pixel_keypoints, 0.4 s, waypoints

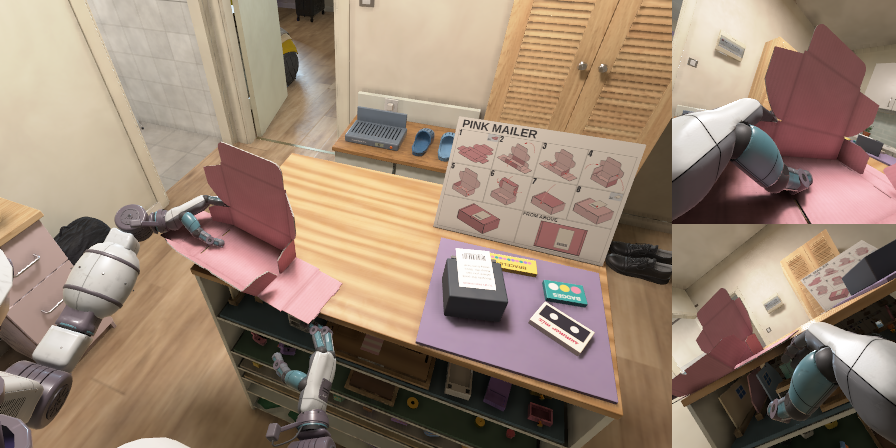R -98 276 901, -55 -33 77, 68 -71 19, 74, tips 21 11 154, 30 105 155, 6 105 155. L -297 12 1079, 85 52 5, -49 84 -24, 79, tips 42 -12 153, 30 -112 155, 6 -110 154. Base. Camera 1649, -3 -73 -68

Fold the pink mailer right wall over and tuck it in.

R482704469439683472470632474t500500500i500500500m500500500 L357476506384534508404485507t479506500i500502500 B500500500
